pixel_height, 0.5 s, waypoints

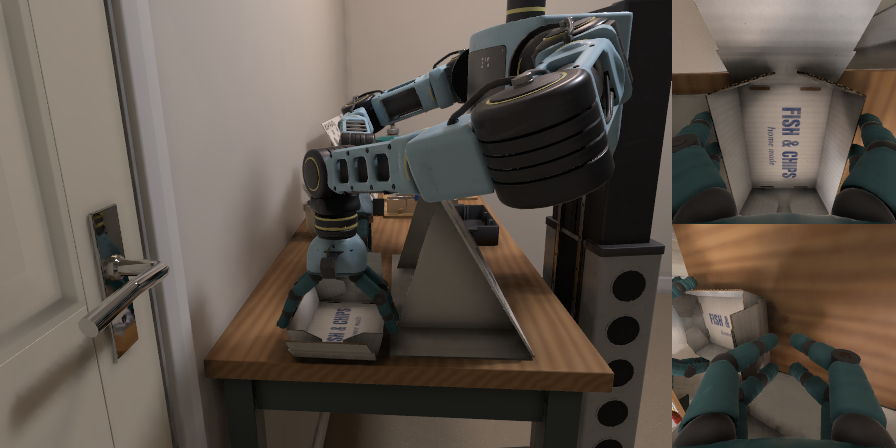R 21 308 831, -7 88 -47, 13 47 87, 11, tips 19 -14 131, 19 14 131, -19 14 131, -19 -14 131. L -7 325 643, 0 100 0, -99 0 15, 112, tips 19 81 122, 19 -77 124, -19 -77 124, -19 79 123. Base. Camera 359, -1 27 96, 100 4 0

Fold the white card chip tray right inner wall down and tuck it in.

R353263056498500500501i500500500m500500500r500500500 L339319035t500490505i500513506m500513506r500486507 B500500500
